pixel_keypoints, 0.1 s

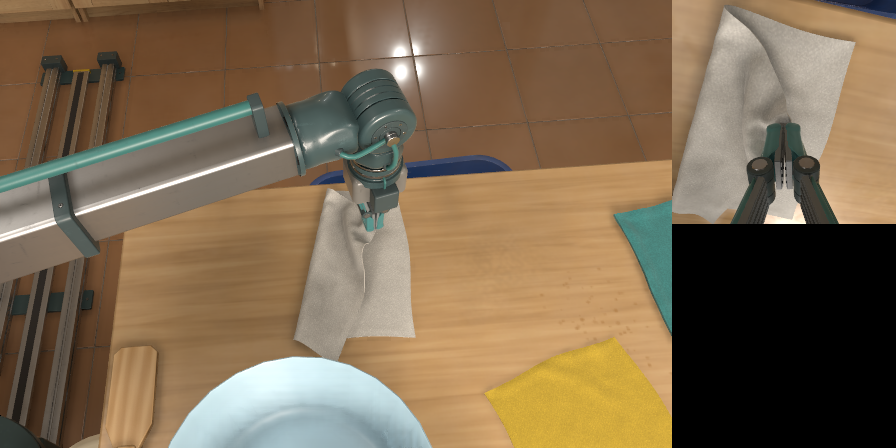R 52 -8 900, 3 51 86, 95 -27 13, 0. Camera 823, -3 -51 -86

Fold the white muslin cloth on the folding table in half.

R557390530547469526559460528
